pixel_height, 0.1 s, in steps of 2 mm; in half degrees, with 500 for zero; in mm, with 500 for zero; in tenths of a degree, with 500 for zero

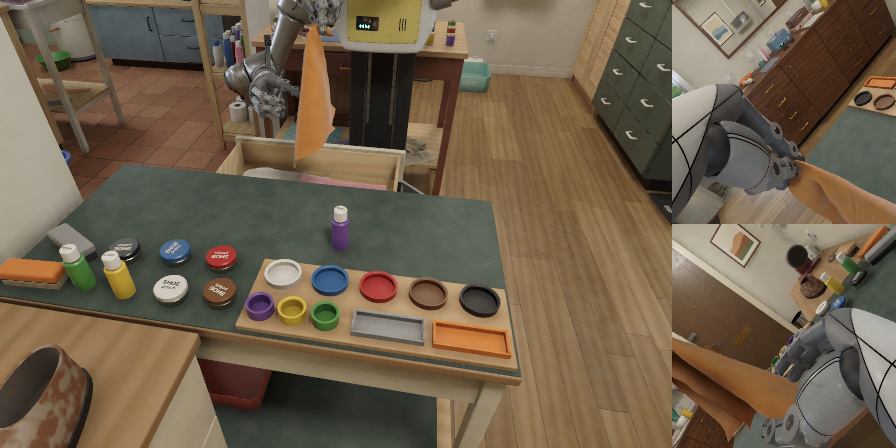R -111 407 972, 78 4 -62, -62 7 -78, 48, tips 13 19 134, 25 83 136, 6 83 135, -11 83 132. L -26 223 882, 24 97 -10, -80 26 54, 0, tips 19 -52 133, 28 -58 137, 6 -44 131, -11 -51 131. Base. Camera 1376, 0 63 78, 100 0 0

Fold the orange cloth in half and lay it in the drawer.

R287098485500500500501t500500500i500501500m500501500r500501500 L321024577t503475486i491523490m500502499r500499500 B500500500
